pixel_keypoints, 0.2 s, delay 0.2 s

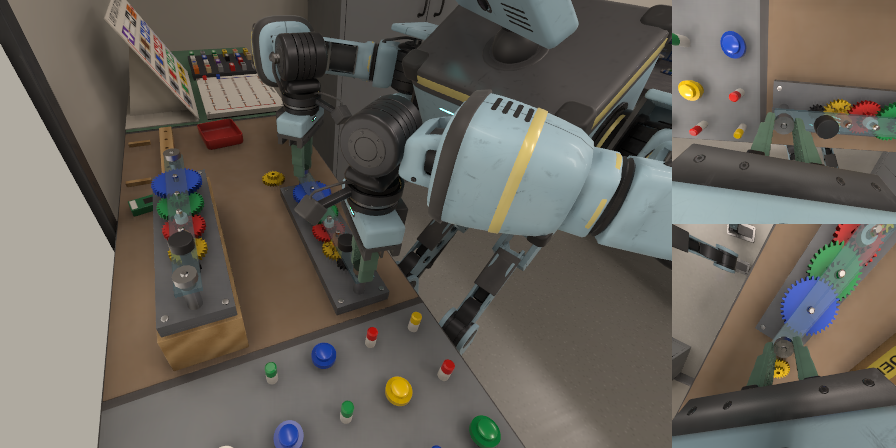R -67 -117 698, -5 75 66, -33 62 -72, 26. L 39 61 507, -5 75 66, -24 -65 72, 26. Base. Camera 458, 5 -75 -66

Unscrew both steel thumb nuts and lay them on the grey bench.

R465327499462408490470419507 L536464502516553479536565524
